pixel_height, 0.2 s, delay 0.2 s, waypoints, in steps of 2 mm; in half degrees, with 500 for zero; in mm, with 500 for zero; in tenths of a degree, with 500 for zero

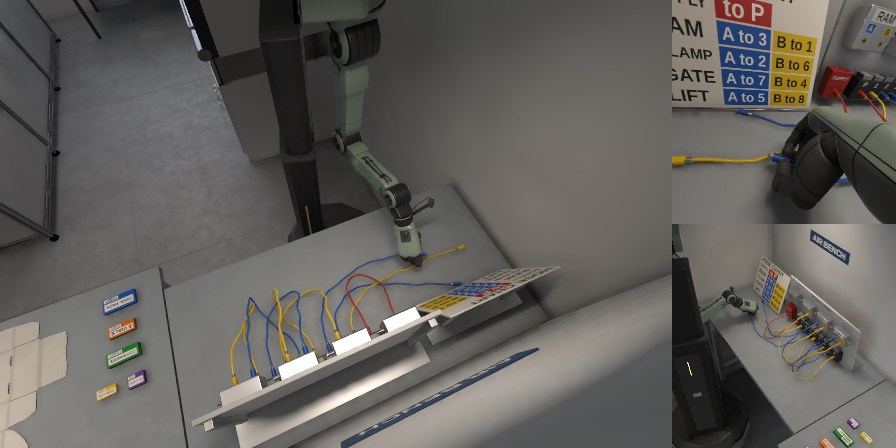R 292 1081 467, 40 91 1, -9 6 -99, 0, tips 23 43 128, 25 70 130, 8 53 86, -13 49 77. Base. Camera 1968, -1 87 48, 100 1 0

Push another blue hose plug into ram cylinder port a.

R405252474502530503500t500507498i501493497m500500498r500500498 B500500500
